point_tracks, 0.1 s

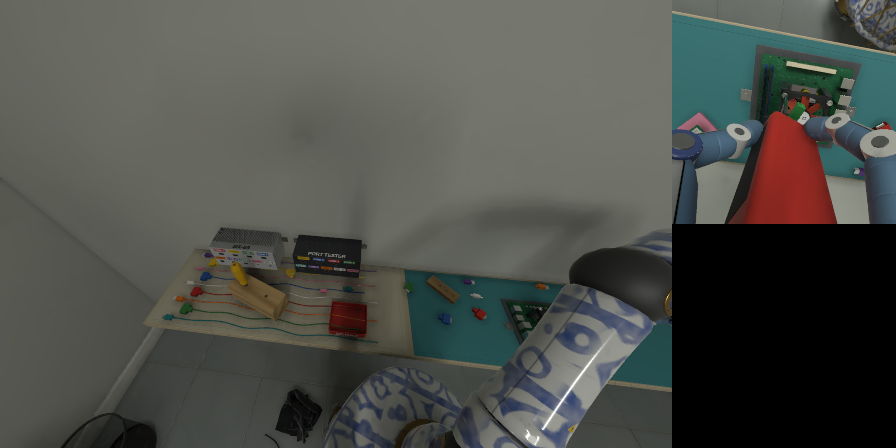R 703 226 550, 1 70 71, -89 -31 32, 40, tips 0 -26 144, 25 13 145, -26 12 145. Base. Head 25 45. Camera 754, 0 -71 -71
0: (673.6, 291.4, 0.464)
1: (637.5, 320.6, 0.540)
2: (605.9, 309.8, 0.559)
3: (0.000, -0.026, 0.144)
4: (0.025, 0.013, 0.145)
5: (-0.026, 0.012, 0.145)
base: (0.000, 0.000, 0.000)
head: (0.438, 0.787)

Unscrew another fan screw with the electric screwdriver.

0: (667.8, 293.5, 0.474)
1: (628.6, 320.8, 0.552)
2: (605.6, 312.7, 0.566)
3: (0.000, 0.001, 0.130)
4: (-0.010, -0.006, 0.121)
5: (0.009, -0.006, 0.122)
